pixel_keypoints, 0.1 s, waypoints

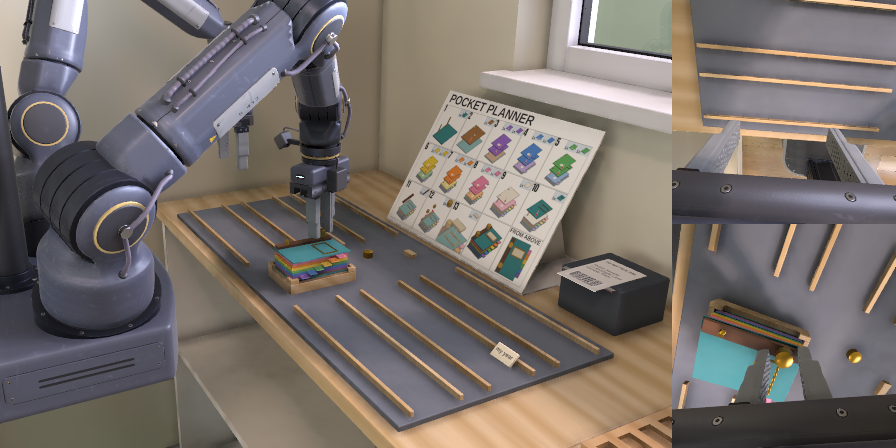R -27 7 1312, -1 94 35, 58 -28 77, 27. L -201 -129 1463, -1 94 34, 48 31 -82, 85. Base. Camera 552, 1 -94 -35

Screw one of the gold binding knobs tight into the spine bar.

R484406500485512497482498503 L394309500407409500387391500 B500500500
